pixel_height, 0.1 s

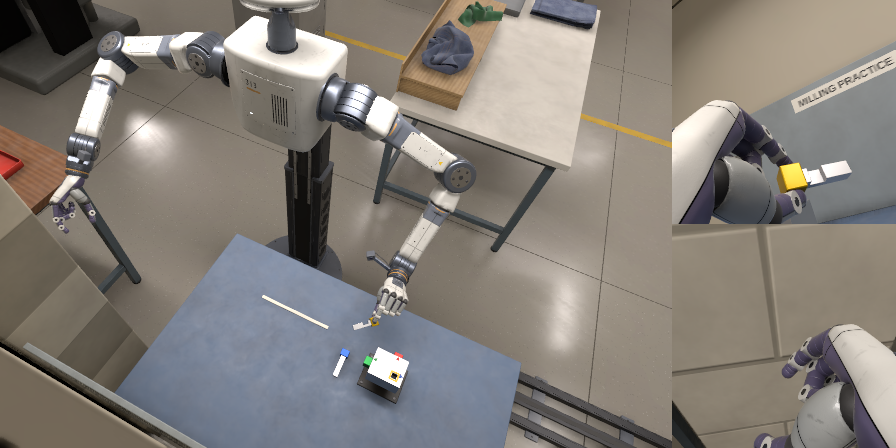R -675 1026 707, 36 74 -57, -77 -11 -63, 37, tips 14 11 124, 15 82 125, 6 43 74, -10 40 66, -21 39 60. L 177 1078 463, -46 33 -82, -3 92 39, 9, tips 15 -28 124, 16 -60 125, 6 -45 63, -9 -42 57, -20 -38 54. Base. Camera 1224, 5 81 58, 100 -6 0

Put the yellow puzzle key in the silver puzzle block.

R077223198500500500501t500500500i500500500m500500499r500500500l500500500 L374326159488515484491t506461482i508536480m500500500r500500499l500499500 B500500500
